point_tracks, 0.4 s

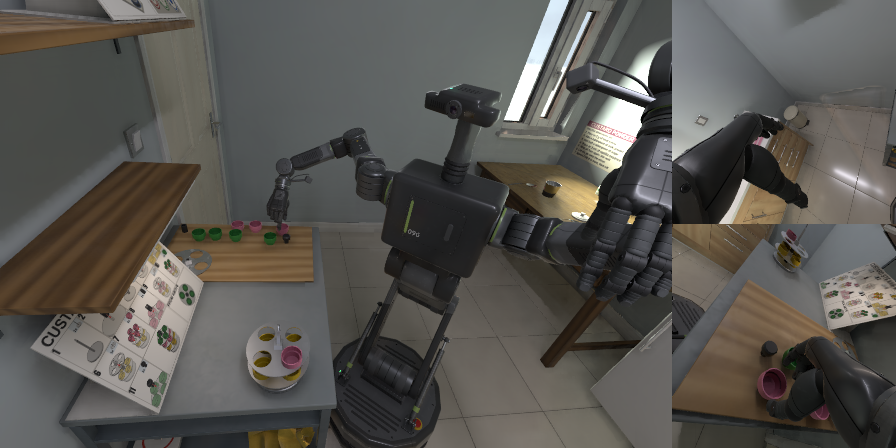R -222 -6 1261, -8 82 56, -15 55 -82, 40, tips 15 9 124, 15 84 126, 6 44 74, -10 40 66, -21 39 59. L 298 36 357, -9 83 55, 55 -42 72, 96, tips 15 12 123, 21 -106 124, 4 -106 125, -13 -107 122, -28 -104 102. Base. Camera 783, 9 -82 -56
0: (280.6, 196.2, 1.193)
1: (283.2, 217.8, 1.285)
2: (278.8, 225.6, 1.236)
3: (0.015, 0.009, 0.124)
4: (0.015, 0.084, 0.126)
5: (0.006, 0.044, 0.074)
6: (-0.010, 0.040, 0.066)
7: (-0.021, 0.039, 0.059)
10: (660.4, 156.4, 0.290)
11: (588.7, 231.9, 0.398)
12: (593.3, 281.8, 0.315)
13: (0.015, 0.012, 0.123)
14: (0.021, -0.106, 0.124)
15: (0.004, -0.106, 0.125)
16: (-0.013, -0.107, 0.122)
17: (-0.028, -0.104, 0.102)
base: (0.000, 0.000, 0.000)

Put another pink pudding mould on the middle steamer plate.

0: (280.8, 201.3, 1.206)
1: (282.8, 222.8, 1.294)
2: (279.1, 229.7, 1.252)
3: (0.015, 0.015, 0.124)
4: (0.015, 0.078, 0.126)
6: (-0.010, 0.041, 0.065)
7: (-0.021, 0.039, 0.060)
10: (659.9, 156.1, 0.290)
11: (588.3, 231.7, 0.399)
12: (592.8, 281.5, 0.315)
